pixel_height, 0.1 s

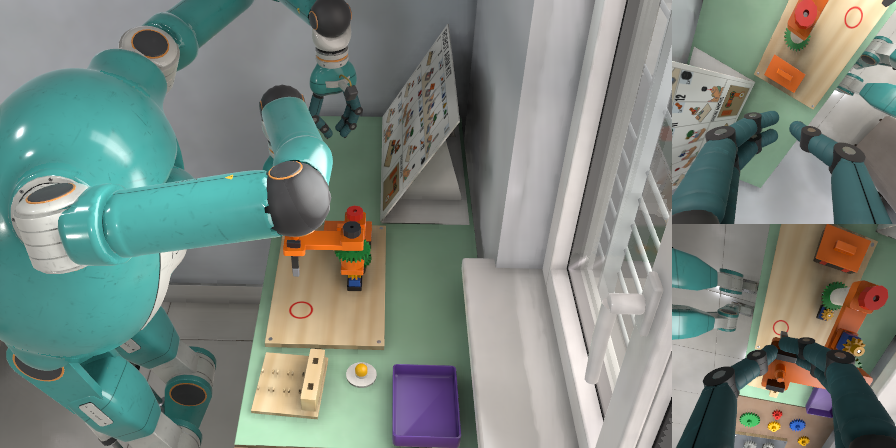R -97 898 1078, 2 100 2, 96 -2 26, 9, tips 0 -15 146, 12 3 142, -12 19 147. L -24 851 1293, 1 100 0, -91 1 -42, 11, tips 0 15 145, 12 -14 147, -12 -14 147. Base. Camera 1114, -2 65 76, 100 3 0

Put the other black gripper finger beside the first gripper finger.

R294217217500500500503t500498500i500502500m500502500 L334128262500500500501t500501501i500500500m500500500 B500500500
